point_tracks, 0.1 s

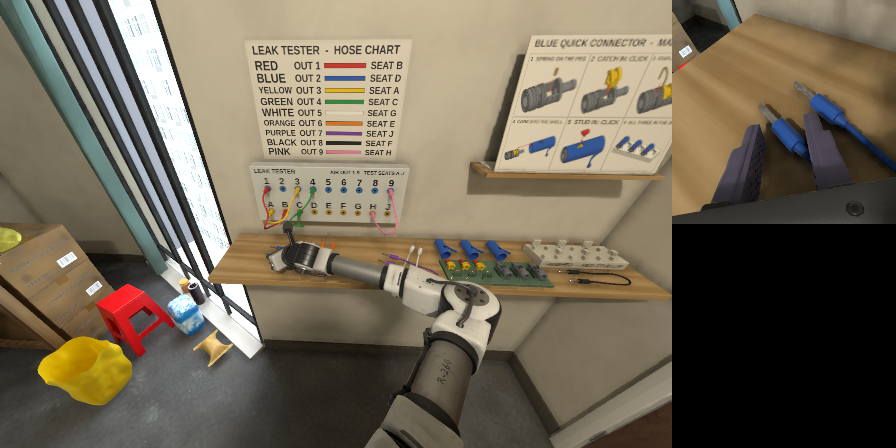R -207 101 760, -61 7 79, 72 -38 58, 32. Base. Camera 1365, 0 -84 -54
0: (290.0, 254.4, 0.665)
1: (267.3, 256.5, 0.745)
2: (280.6, 249.5, 0.775)
base: (0.000, 0.000, 0.000)

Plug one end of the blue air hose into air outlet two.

0: (290.3, 254.0, 0.671)
1: (271.9, 254.1, 0.760)
2: (277.0, 251.4, 0.772)
